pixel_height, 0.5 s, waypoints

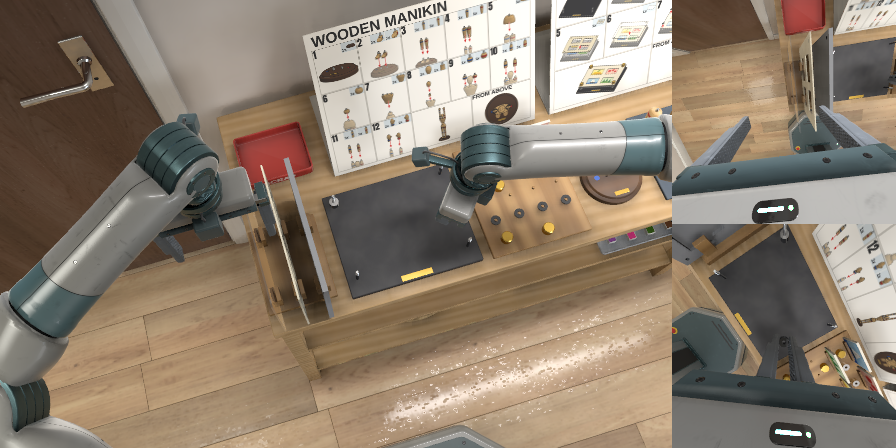R 139 1132 443, -12 99 5, 38 0 92, 17. L -211 935 329, -1 100 0, 96 1 28, 128. Base. Camera 1233, -5 94 35, 100 5 0

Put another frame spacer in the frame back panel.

R350269081500423500483 L222238299 B500500500
